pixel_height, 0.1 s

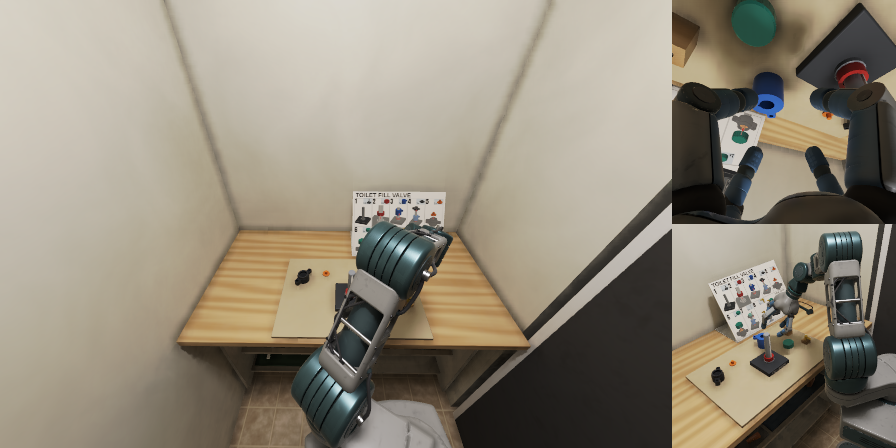R 143 614 567, -29 86 42, -93 -36 11, 80, tips 0 -49 157, 49 0 157, 0 50 158, -50 0 158. Base. Camera 755, 0 60 80, 100 0 0

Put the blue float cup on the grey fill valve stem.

R377265123514495505501t500499500i500500500m500500500r500500500 B500500500
